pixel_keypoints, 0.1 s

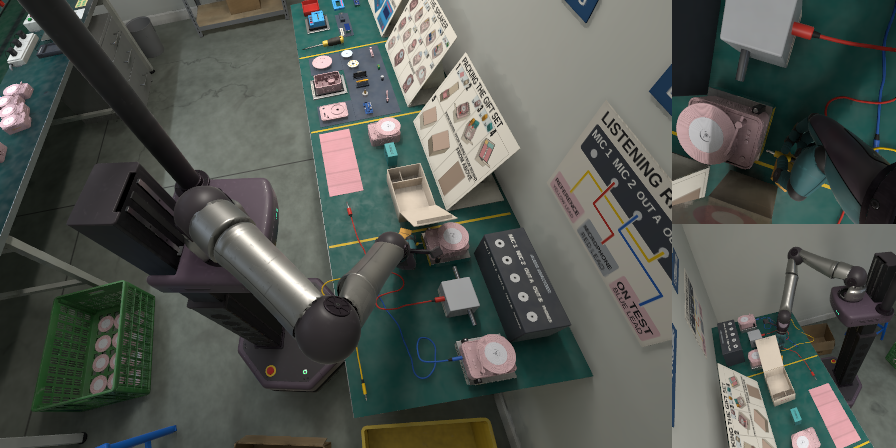R 234 61 1027, 36 -46 81, 13 88 45, 0, tips 18 34 106, 19 52 108, 7 44 64, -10 42 58, -22 42 52. Base. Camera 997, -11 -49 -87

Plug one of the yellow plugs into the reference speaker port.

R570564503578523499578532500t500504498i501496497m500500500r500500501l500500500
